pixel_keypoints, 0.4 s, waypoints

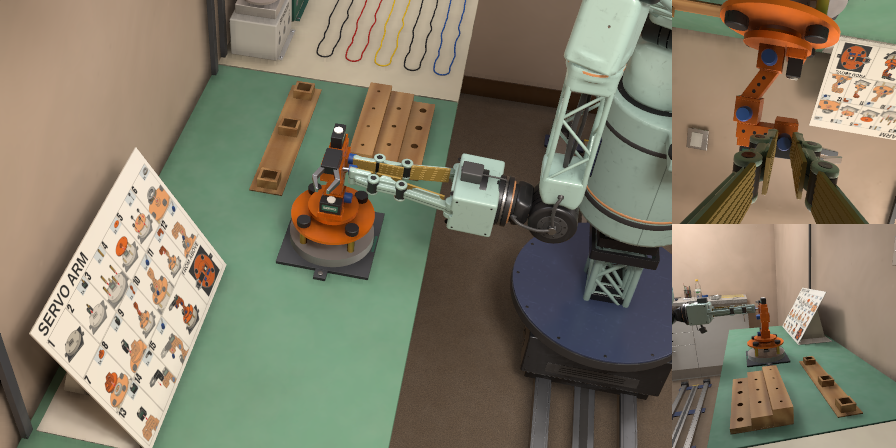R 49 -93 1685, -97 -21 12, -23 70 -67, 19. Base. Camera 1339, 4 -71 -71

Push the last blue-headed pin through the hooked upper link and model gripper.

R584438501521410500517429502 B500500500
